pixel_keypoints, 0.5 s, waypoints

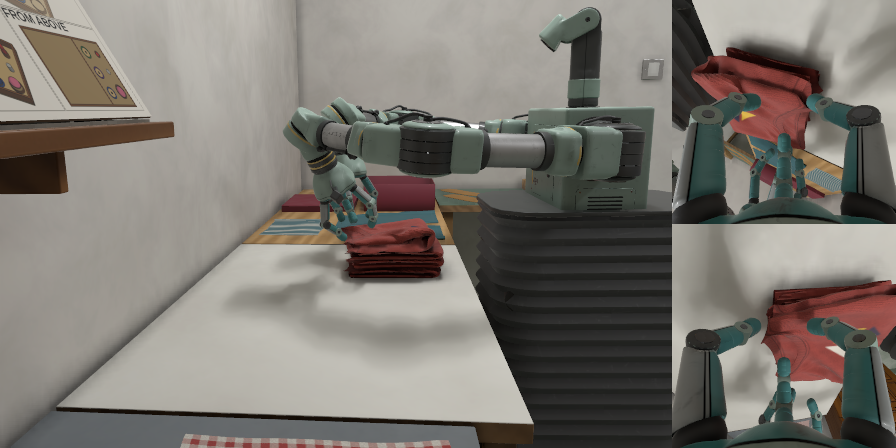R 44 -21 1392, 15 98 10, 78 -5 -62, 60, tips 0 -38 146, 32 19 147, -33 19 147. L 42 1 1251, 42 80 43, -73 58 -36, 60, tips 0 38 147, 33 -19 146, -33 -19 147. Base. Camera 368, -2 -98 -20

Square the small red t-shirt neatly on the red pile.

R534392512522466513552465513t500500500i500500500m500500500 L526407488521496478553476484t500500500i500500500m500500500 B500500500
